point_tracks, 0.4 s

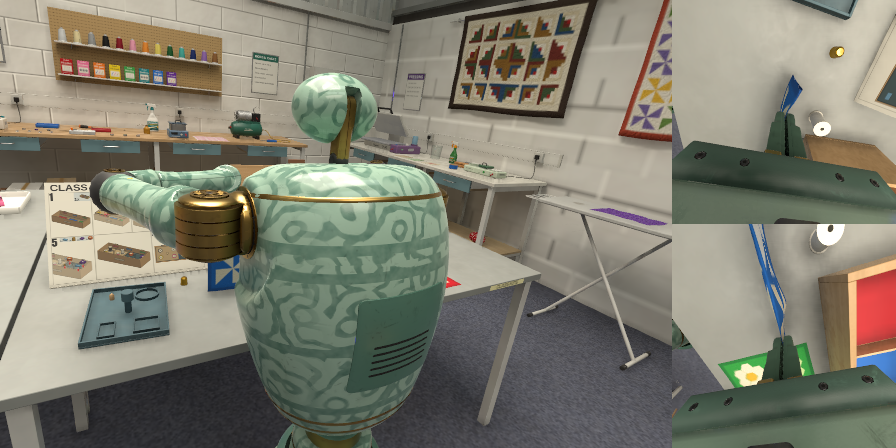R -179 72 1140, -10 95 30, -46 -32 83, 2. L -320 81 1067, -10 95 31, -46 -32 83, 2. Base. Camera 1368, 10 -95 -31
0: (279.2, 209.1, 1.104)
1: (278.1, 247.6, 1.131)
2: (275.8, 245.0, 1.149)
10: (224.9, 211.5, 1.030)
11: (223.6, 249.7, 1.076)
12: (225.2, 252.6, 1.058)
base: (0.000, 0.000, 0.000)

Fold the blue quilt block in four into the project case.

0: (279.1, 208.9, 1.104)
1: (278.0, 247.3, 1.132)
2: (275.8, 244.9, 1.149)
10: (224.9, 211.6, 1.030)
11: (223.6, 249.9, 1.075)
12: (225.1, 252.6, 1.059)
